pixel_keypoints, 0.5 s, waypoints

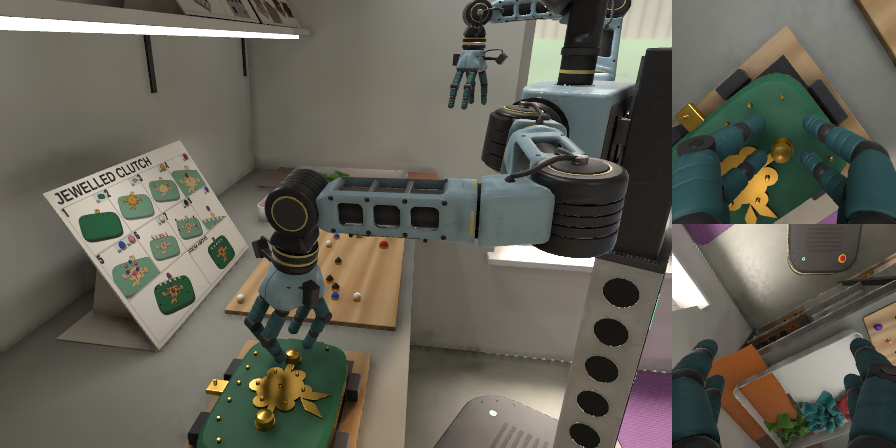R 362 -335 1273, 0 93 36, -62 28 -73, 112, tips 19 -66 131, 19 66 131, -19 66 131, -19 -66 131. L -70 166 666, -12 87 48, 77 -23 60, 31, tips 19 24 131, 19 -24 131, -19 -23 131, -19 23 131. Base. Camera 476, 0 -93 -36

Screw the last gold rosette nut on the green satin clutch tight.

R635247500640313500620320500 L455575504463668501436685509t500500500i500500500m500500500r500500500 B500500500
